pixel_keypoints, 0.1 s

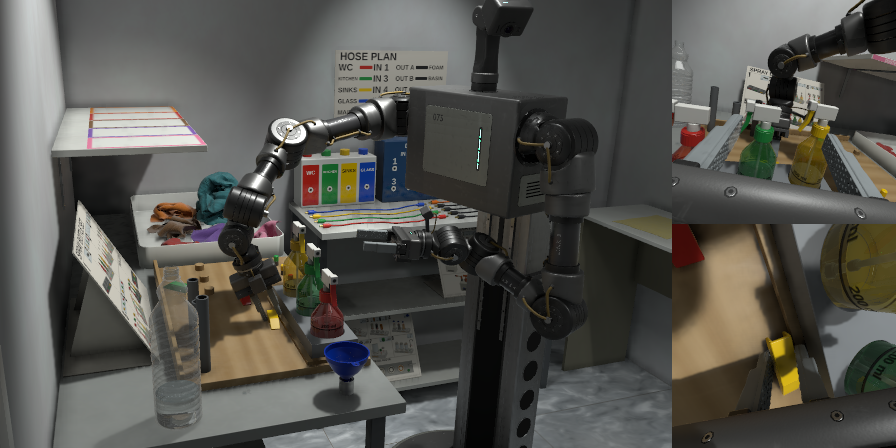R -155 211 1570, 34 87 35, 91 -40 11, 24. L 68 37 1537, -99 -7 -15, -13 -28 95, 86. Base. Camera 695, 2 -96 -29

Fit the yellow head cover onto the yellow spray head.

R415567500427635500442625500 B500500500
